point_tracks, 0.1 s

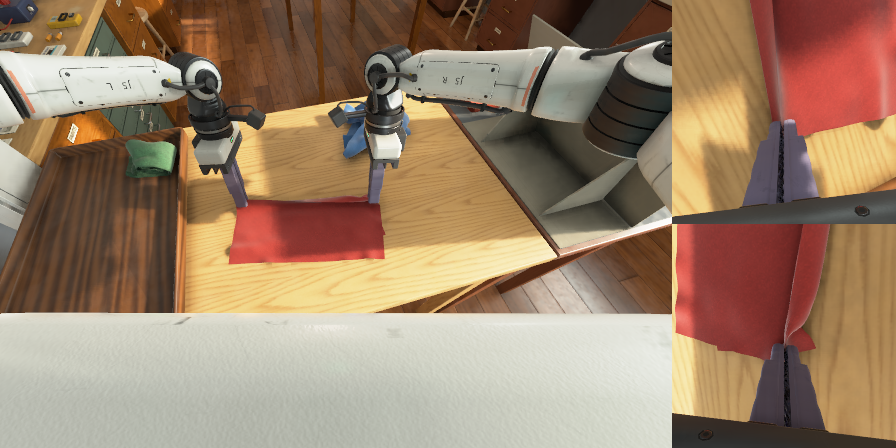R 87 -64 591, 1 68 73, -5 -73 68, 2. L -219 -55 593, 1 68 73, 5 73 -68, 2. Base. Head 0 60. Camera 509, 0 -50 -87
0: (378.3, 148.5, 0.504)
1: (373.3, 198.2, 0.584)
2: (371.8, 192.0, 0.599)
10: (223.5, 153.5, 0.505)
11: (239.5, 202.4, 0.585)
12: (241.5, 196.0, 0.600)
base: (0.000, 0.000, 0.000)
head: (0.001, 1.046)

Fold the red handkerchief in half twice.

0: (377.6, 144.6, 0.507)
1: (373.0, 193.7, 0.590)
2: (371.5, 188.1, 0.603)
10: (222.0, 151.6, 0.506)
11: (239.1, 200.0, 0.588)
12: (240.6, 194.2, 0.602)
